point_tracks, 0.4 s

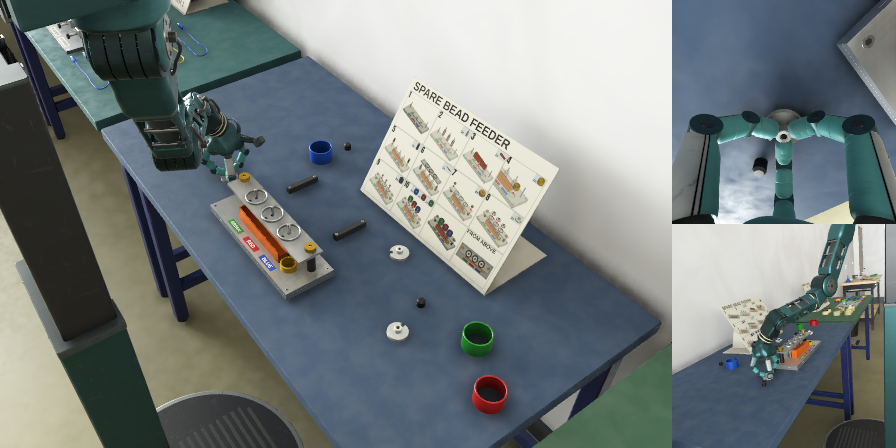R -268 -120 1696, 1 73 69, -66 52 -54, 11, tips 0 -15 136, 12 7 136, -11 6 136. Base. Camera 1078, -1 -73 -69
0: (221.8, 136.1, 1.614)
1: (232.6, 172.2, 1.705)
2: (223.2, 178.2, 1.688)
3: (0.000, -0.015, 0.136)
4: (0.012, 0.007, 0.136)
5: (-0.011, 0.006, 0.136)
base: (0.000, 0.000, 0.000)

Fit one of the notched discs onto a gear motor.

0: (220.5, 125.8, 1.592)
1: (229.8, 163.9, 1.680)
2: (223.7, 167.8, 1.669)
3: (0.000, -0.010, 0.132)
4: (0.004, 0.002, 0.130)
5: (-0.004, 0.002, 0.131)
